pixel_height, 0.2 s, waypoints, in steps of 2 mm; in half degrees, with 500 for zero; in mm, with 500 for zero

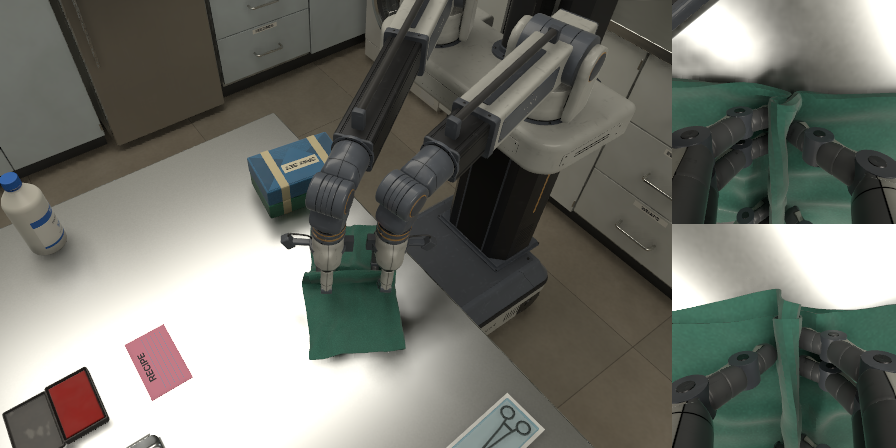R -23 914 617, -5 100 2, -1 -2 100, 11, tips 0 -14 143, 12 15 145, -12 14 145. L 84 915 619, -8 100 2, 1 2 -100, 3, tips 0 9 142, 12 -10 143, -12 -12 144. Camera 1810, 0 77 64, 100 0 0

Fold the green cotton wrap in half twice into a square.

R325279446499500499494t500503501i500495500m500496501 L380278447500499501504t500502502i500498502m500500501
